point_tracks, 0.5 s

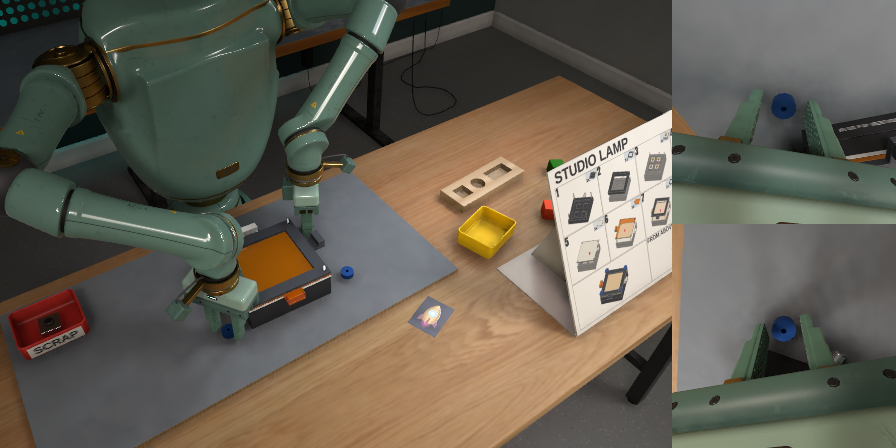R -185 177 977, -2 73 68, -93 -26 26, 35. L -58 -1 1170, 0 73 68, 6 68 -73, 44. Base. Camera 828, -1 -73 -69
0: (217.8, 279.9, 0.895)
1: (240.7, 331.6, 0.970)
2: (212.4, 321.8, 0.984)
10: (304.2, 176.4, 1.088)
11: (306.8, 233.7, 1.147)
12: (306.0, 212.2, 1.194)
base: (0.000, 0.000, 0.000)

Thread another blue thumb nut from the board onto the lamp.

0: (218.1, 283.1, 0.901)
1: (232.4, 331.1, 0.980)
2: (222.1, 327.6, 0.985)
10: (304.4, 176.8, 1.088)
11: (306.7, 227.2, 1.161)
12: (306.4, 219.0, 1.179)
